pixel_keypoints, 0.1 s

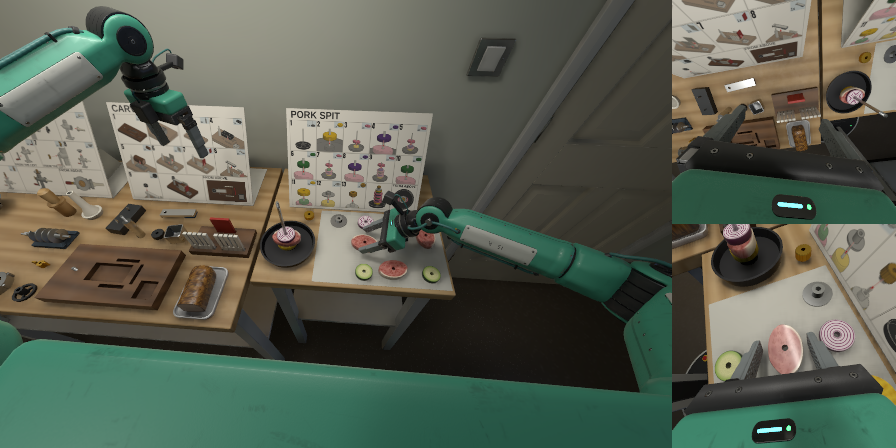R 87 44 716, -69 31 66, 23 -76 60, 66. L -358 -183 575, 0 62 78, 91 32 -25, 110. Base. Head 5 52. Camera 622, 0 -62 -79

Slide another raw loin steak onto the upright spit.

R563506512526542512531507511 L316302500 B500500500
